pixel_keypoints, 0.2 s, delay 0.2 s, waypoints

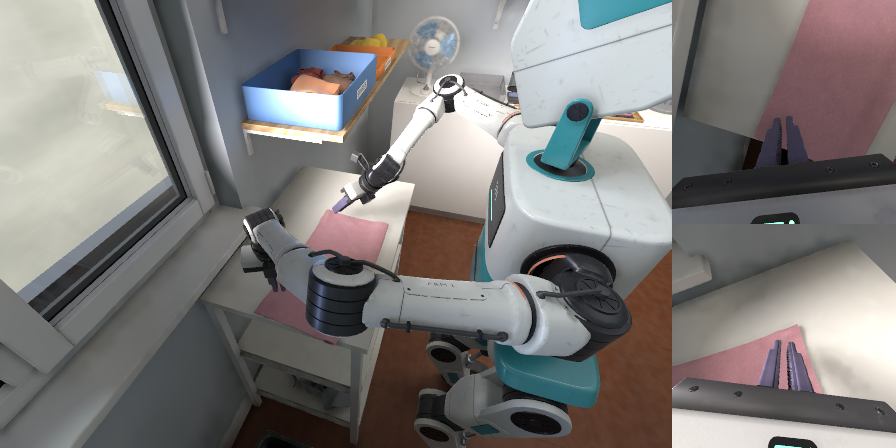R 8 -53 1116, -51 39 77, 71 -31 63, 11. L -150 163 874, 0 62 79, 99 -8 7, 9. Base. Camera 1545, -2 -75 -66

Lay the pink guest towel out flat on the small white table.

R522453498499483494505478495 L444557506453589508445591508 B500500500
